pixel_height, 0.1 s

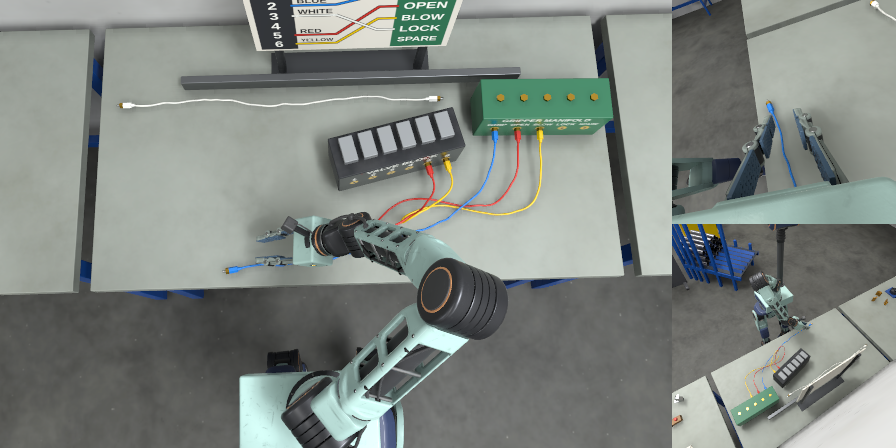R -157 1256 206, -72 70 2, 2 0 100, 35. Base. Camera 1352, 0 98 20, 100 0 0

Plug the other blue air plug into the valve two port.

R246256088499485500500 B500500500
